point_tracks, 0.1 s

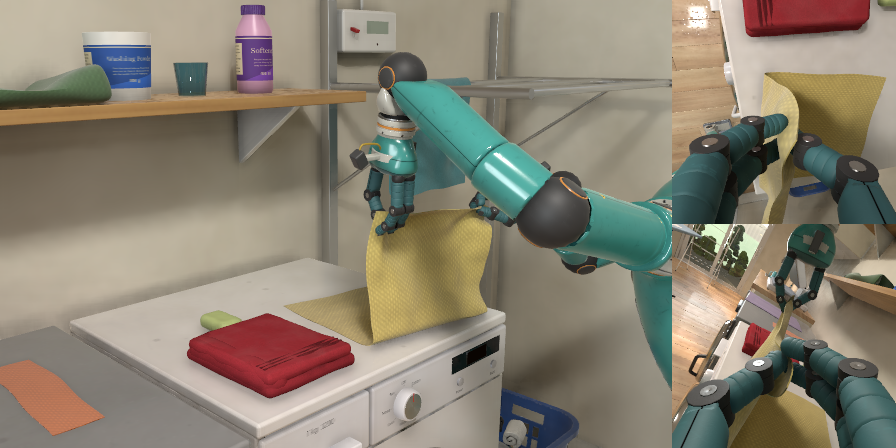R 262 -28 1273, -80 17 -58, -51 -71 49, 0, tips 0 -6 146, 12 6 147, -12 7 148. L 77 0 1137, -9 93 37, -60 -35 72, 0, tips 0 5 147, 12 -5 147, -12 -4 148. Camera 1317, 0 -97 -23
0: (524.8, 196.9, 1.342)
1: (485.3, 211.1, 1.268)
2: (478.4, 203.3, 1.277)
3: (0.000, -0.006, 0.146)
4: (0.012, 0.006, 0.147)
5: (-0.012, 0.007, 0.148)
10: (392.2, 150.5, 1.093)
11: (379.1, 220.6, 1.145)
12: (387.2, 225.0, 1.130)
13: (0.000, 0.005, 0.147)
14: (0.012, -0.005, 0.147)
15: (-0.012, -0.004, 0.148)

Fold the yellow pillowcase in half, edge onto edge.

0: (520.4, 197.0, 1.351)
1: (481.0, 211.2, 1.276)
2: (474.1, 203.6, 1.286)
3: (0.000, 0.010, 0.138)
4: (0.012, -0.006, 0.142)
5: (-0.012, -0.006, 0.142)
10: (387.1, 150.9, 1.103)
11: (374.4, 220.8, 1.153)
12: (382.4, 225.0, 1.139)
13: (0.000, -0.012, 0.138)
14: (0.012, 0.006, 0.141)
15: (-0.012, 0.010, 0.142)
